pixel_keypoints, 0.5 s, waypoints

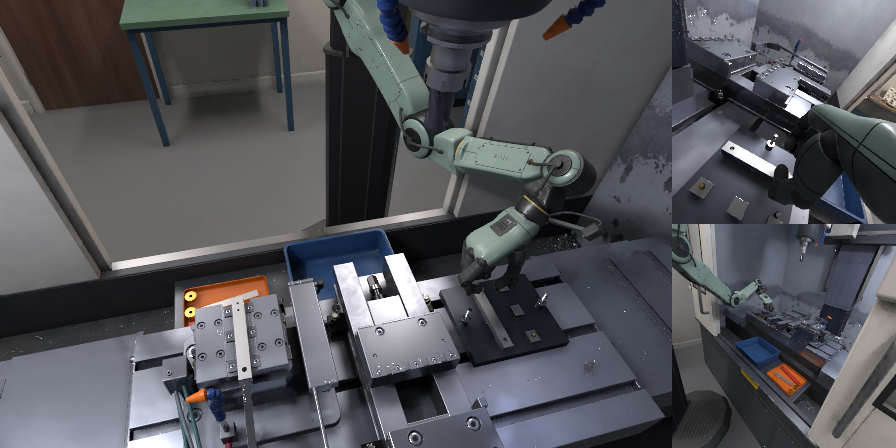R 295 129 853, 1 81 58, -97 16 -21, 15, tips 22 32 129, 23 80 130, 8 52 90, -13 48 79. Base. Camera 1730, 2 -69 -73

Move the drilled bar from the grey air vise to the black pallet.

R636459479647550438627556438t500499500i501500500m500500500r500500500 B500500500
